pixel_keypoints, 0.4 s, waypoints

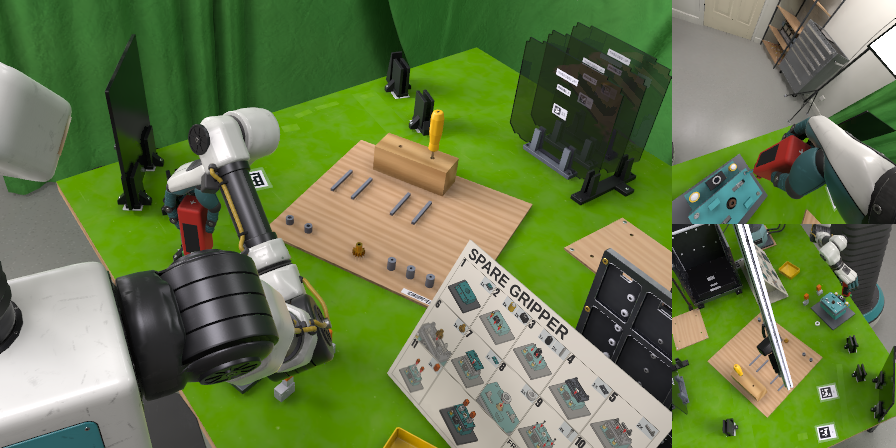R -237 -1 1230, -3 76 65, -95 -23 23, 36, tips 13 22 124, 21 72 126, 4 74 126, -12 62 121, -28 67 109. Base. Camera 1088, 3 -75 -66

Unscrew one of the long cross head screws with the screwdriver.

R353414502370504503349497500t506539485i499476492m500485495r500500500l500500500 B500500500
